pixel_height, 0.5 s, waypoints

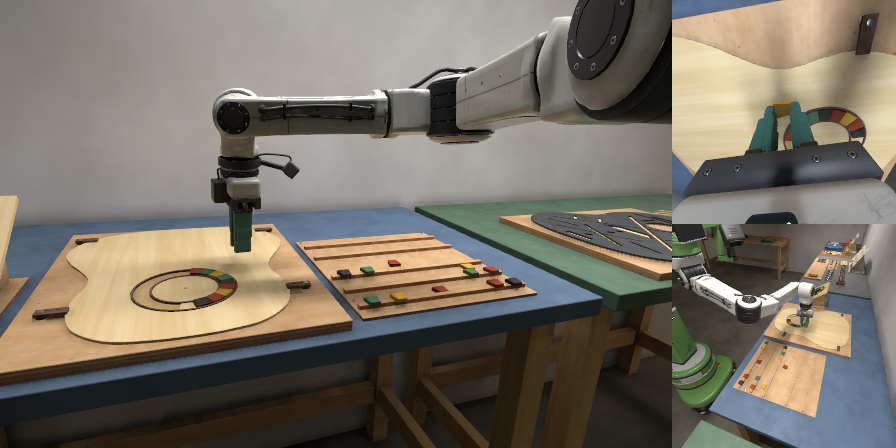R -160 238 717, -2 100 5, 42 6 -91, 22. Base. Camera 295, 1 27 96, 100 -4 0

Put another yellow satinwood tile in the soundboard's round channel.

R181254042503500502491 B500500500
